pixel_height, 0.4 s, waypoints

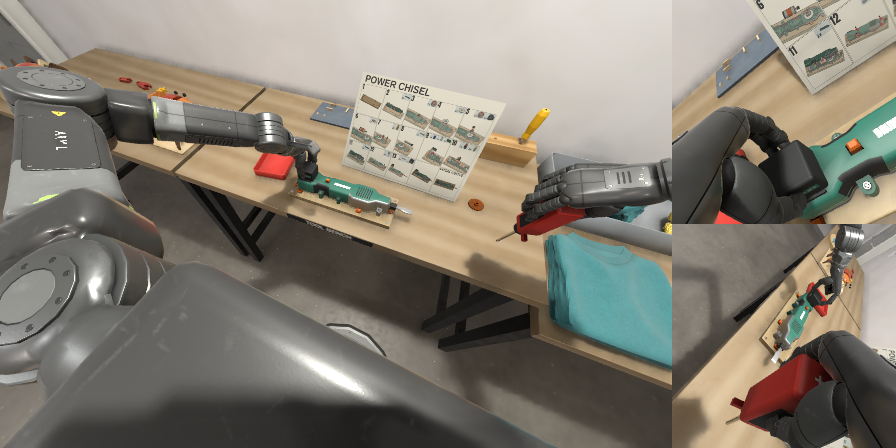R 397 356 245, 3 98 21, -96 -3 28, 29, tips 11 25 124, 22 68 127, 5 70 127, -12 54 120, -28 61 108. L -93 515 538, 2 100 0, -38 1 -92, 39, tips 15 -21 124, 24 -76 125, 6 -76 125, -10 -43 56, -22 -41 51. Base. Head 26 57. Camera 610, 0 84 54, 100 0 0

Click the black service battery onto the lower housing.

R544215254500500500485t506540484i499475491m500483494r500500500 L306168098499500500485t503464487i498518496m499517495r500500500l500500500 B500500500
